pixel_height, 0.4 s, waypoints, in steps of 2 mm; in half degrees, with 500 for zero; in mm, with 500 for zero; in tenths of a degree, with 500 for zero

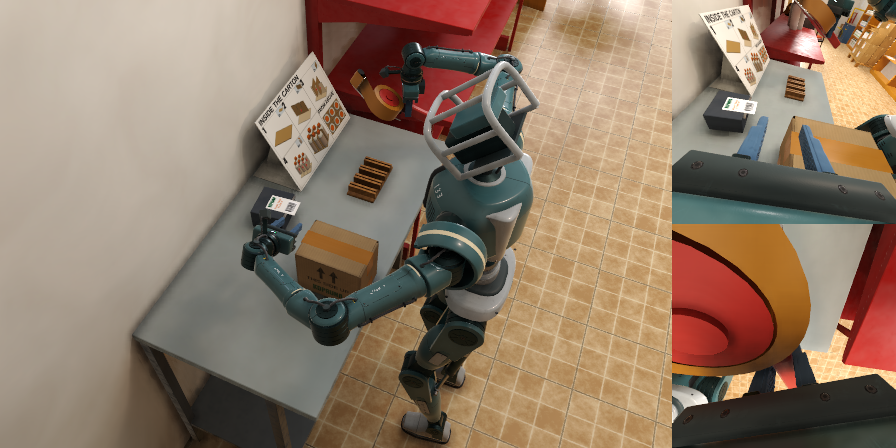R 219 1306 1529, 0 100 -1, 4 1 100, 22. L -145 1328 1070, 37 43 83, 91 0 -40, 44. Base. Camera 2432, -1 78 63, 100 1 0

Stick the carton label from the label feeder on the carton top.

R413107519497521472478 L289224552 B500500500
